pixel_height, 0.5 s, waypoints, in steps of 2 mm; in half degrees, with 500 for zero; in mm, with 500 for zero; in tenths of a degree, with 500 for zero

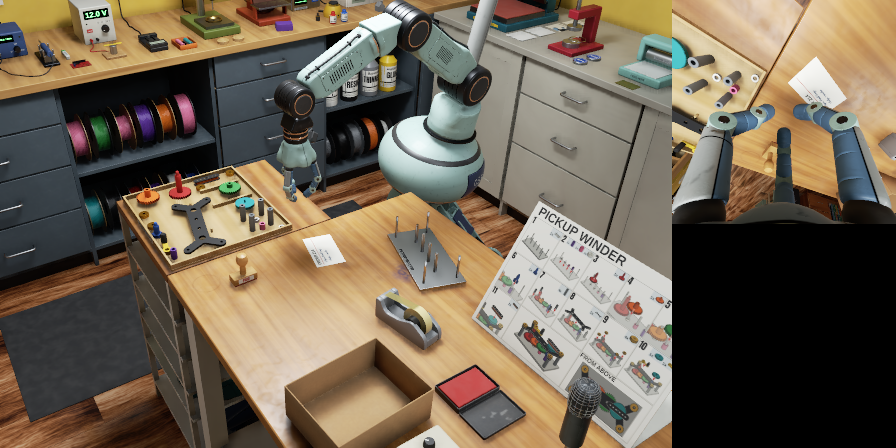R -89 880 1438, 0 100 0, 58 0 -82, 26, tips 0 -21 147, 18 10 146, -18 11 146. Base. Camera 1824, 0 56 83, 100 -1 0

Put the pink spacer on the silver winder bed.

R261202444500500500501t500499500i500500500m500500500
